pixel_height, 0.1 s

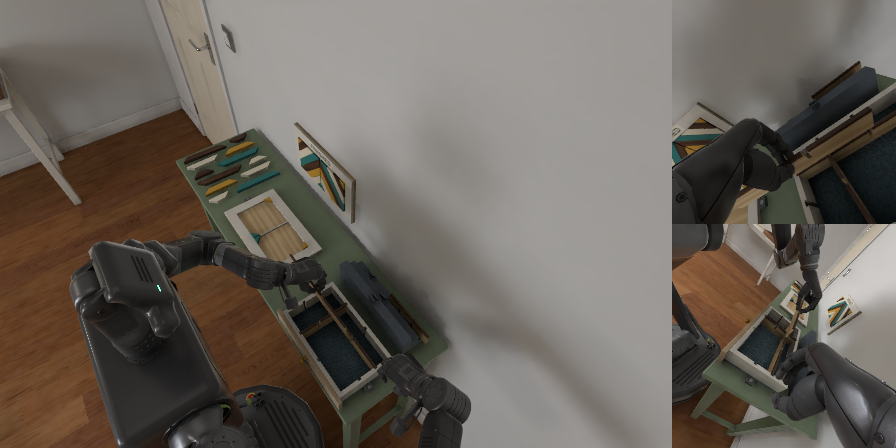R 116 1022 314, -5 100 8, -56 -9 82, 19, tips 15 30 124, 24 64 125, 6 64 126, -10 40 65, -21 39 59. L -78 1037 588, 13 99 6, -82 14 -55, 3, tips 15 -38 124, 23 -56 126, 6 -55 125, -9 -41 60, -21 -40 55. Base. Camera 1185, -2 78 62, 100 2 0

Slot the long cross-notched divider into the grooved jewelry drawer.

R404397170500500500501t500500500i500500500m500500500r500500500l500500500 L321305134498500503497t500495499i500502499m500502499r500500500l500500500 B500500500
